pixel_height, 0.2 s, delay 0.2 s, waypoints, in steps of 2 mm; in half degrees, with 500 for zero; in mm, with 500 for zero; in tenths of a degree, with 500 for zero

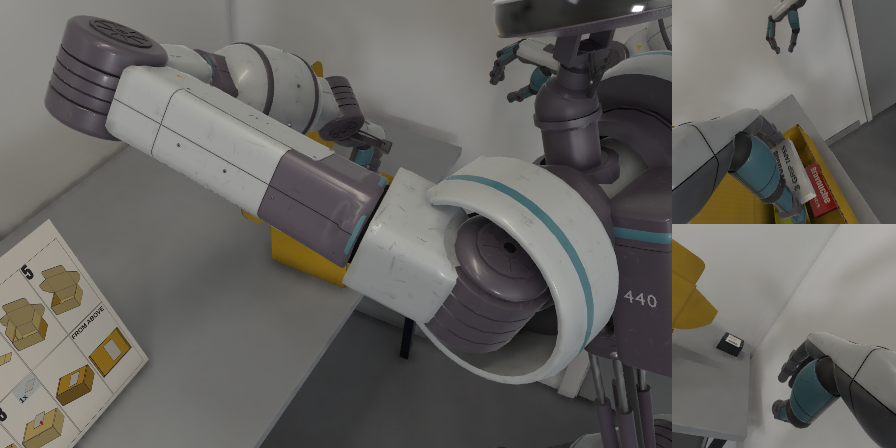R 409 784 1411, -37 86 36, -62 -51 59, 31, tips 21 32 153, 30 84 155, 6 84 154. L 78 843 1126, -6 100 4, -43 1 -90, 102, tips 21 5 154, 30 -118 157, 6 -116 155. Base. Camera 1810, 3 65 76, 100 -4 0

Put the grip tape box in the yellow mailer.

R505085513500500500499t500501500m500499500 L358180481501506499485t499488502i500502500m500509500 B499500500
